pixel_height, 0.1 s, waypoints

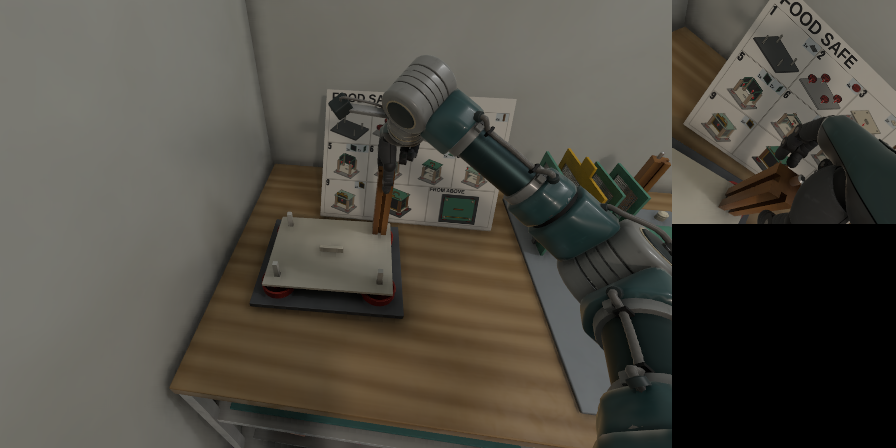R 96 367 503, -1 100 -3, 9 3 100, 52, tips 15 13 124, 24 80 126, 7 80 125, -10 40 66, -21 39 60. Base. Head -7 45. Camera 563, 0 70 71, 100 0 0

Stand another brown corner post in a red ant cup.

R387163223500500500501t500499500i500500500m500500500r500500500l500500500 B500499500 E500500
